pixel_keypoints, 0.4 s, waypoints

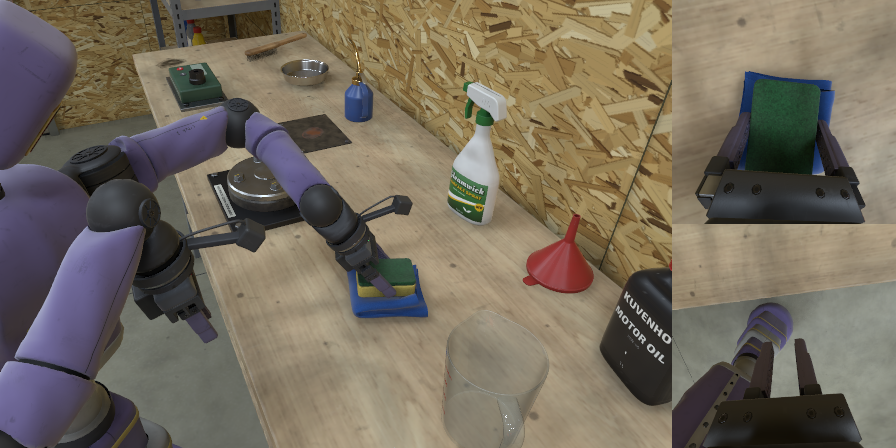R -154 114 623, 25 70 67, 40 56 -73, 22. L 83 84 903, 60 63 50, 3 60 -80, 68. Camera 659, -1 -80 -60

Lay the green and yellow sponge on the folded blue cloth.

R318543500 L498451452
